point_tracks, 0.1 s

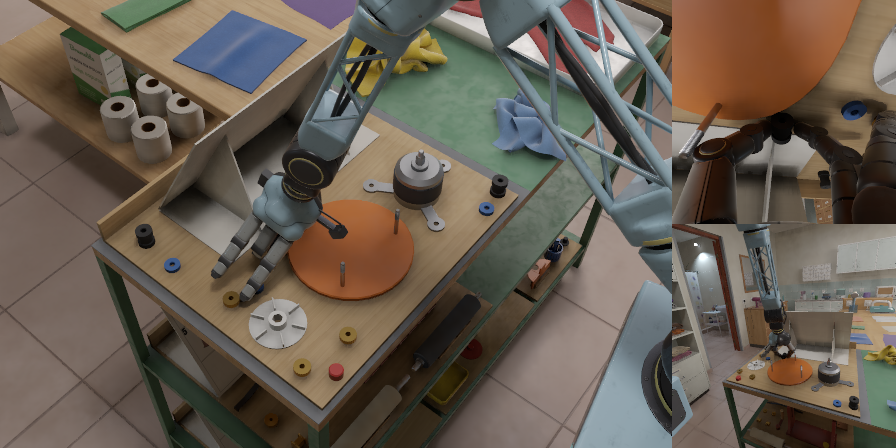R -109 25 1374, -29 47 83, -54 64 -55, 27, tips 0 -27 176, 30 121 160, 0 23 178, -30 121 160. Camera 1102, 0 -64 -77
0: (289.5, 203.7, 1.274)
1: (280.4, 228.6, 1.386)
2: (264.8, 245.9, 1.361)
3: (0.000, -0.027, 0.176)
4: (0.030, 0.121, 0.160)
5: (0.000, 0.023, 0.178)
6: (-0.030, 0.121, 0.160)

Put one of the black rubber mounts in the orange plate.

0: (289.5, 203.8, 1.274)
1: (279.1, 230.2, 1.384)
2: (266.1, 244.5, 1.363)
3: (0.000, -0.023, 0.176)
4: (0.030, 0.125, 0.157)
5: (0.000, 0.018, 0.178)
6: (-0.030, 0.125, 0.157)
